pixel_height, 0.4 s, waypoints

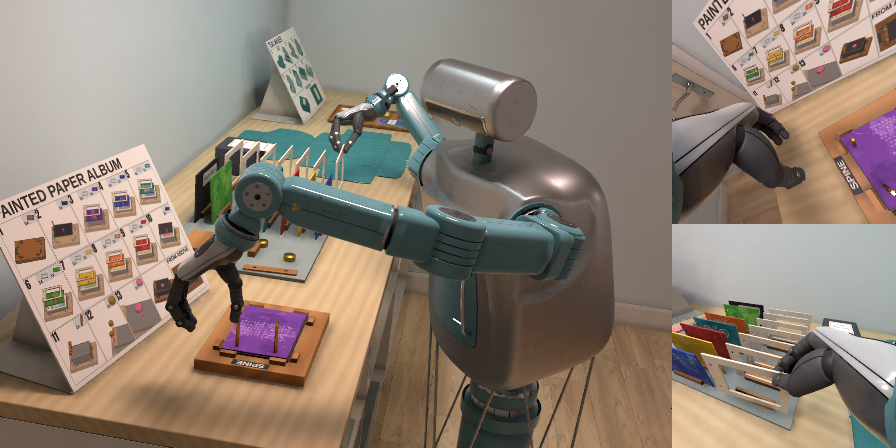R 69 585 2088, -11 77 -63, -99 0 17, 0, tips 15 41 123, 21 52 125, 5 53 125. L -135 597 1138, 20 98 0, 98 -20 1, 50, tips 15 -14 124, 21 -79 125, 4 -79 125. Base. Camera 717, 3 35 93, 100 -9 0

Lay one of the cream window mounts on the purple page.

R344112228500500498500t505535480i499477487m500487493 L211316121t500500500i500500500m500500500
